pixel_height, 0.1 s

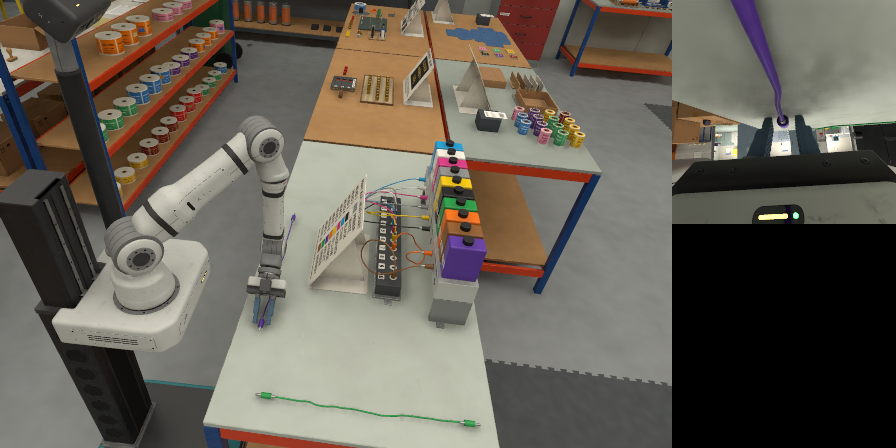R -147 1051 857, -8 58 -81, 100 0 -9, 28. Base. Camera 1066, 4 62 78, 100 -7 0

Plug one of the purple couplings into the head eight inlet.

R261319014500500500472 B500500500
